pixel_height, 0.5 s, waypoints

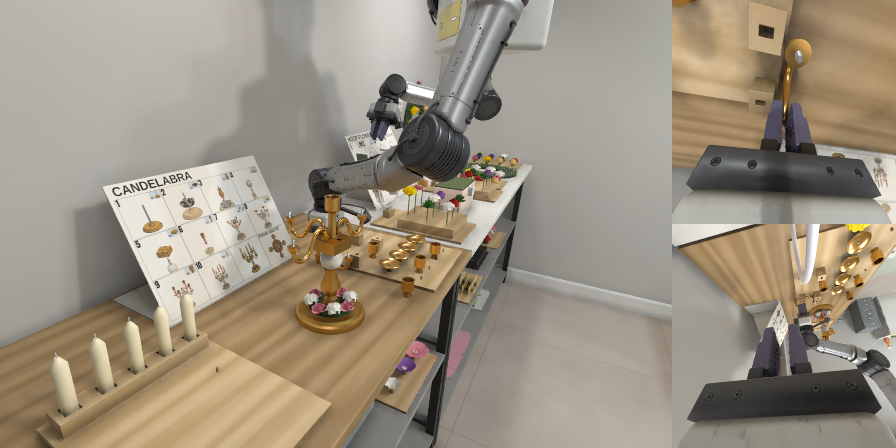R 138 172 1323, -29 82 -49, 85 0 -52, 15. L -14 416 963, 0 100 0, -48 0 -88, 9. Base. Camera 473, 1 34 94, 100 -2 0

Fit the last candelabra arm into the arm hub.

R376134300 L334196203499503500492 B500500500
